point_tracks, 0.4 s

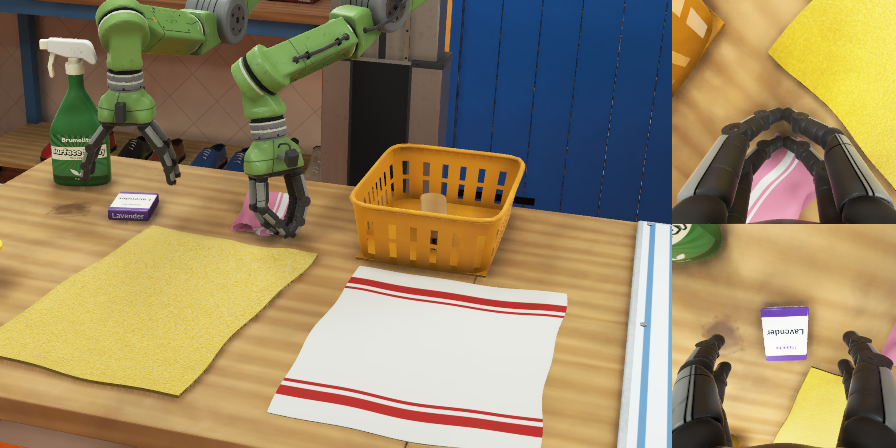R -352 -88 1812, -2 93 38, 100 4 -4, 126, tips 18 -74 146, 18 74 146, -18 74 146, -18 -74 146. L -87 5 1740, 13 97 21, -90 21 -39, 0, tips 19 4 148, 18 -7 148, -18 -6 148, -18 5 147. Camera 685, 3 -93 -38
0: (125.9, 103.8, 1.767)
1: (87.4, 169.8, 1.815)
2: (171.7, 173.3, 1.809)
3: (0.018, -0.074, 0.146)
4: (0.018, 0.074, 0.146)
5: (-0.018, 0.074, 0.146)
6: (-0.018, -0.074, 0.146)
10: (271.4, 154.6, 1.714)
11: (276.5, 227.4, 1.736)
12: (287.7, 224.9, 1.743)
13: (0.019, 0.004, 0.148)
14: (0.018, -0.007, 0.148)
15: (-0.018, -0.006, 0.148)
16: (-0.018, 0.005, 0.147)

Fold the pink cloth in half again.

0: (125.9, 103.9, 1.767)
1: (87.4, 169.9, 1.815)
2: (171.7, 173.3, 1.809)
4: (0.018, 0.073, 0.147)
6: (-0.018, -0.073, 0.146)
10: (271.0, 152.4, 1.712)
11: (276.3, 225.4, 1.734)
12: (287.4, 222.8, 1.742)
13: (0.018, 0.008, 0.146)
14: (0.018, -0.007, 0.145)
15: (-0.018, -0.007, 0.145)
16: (-0.018, 0.007, 0.145)
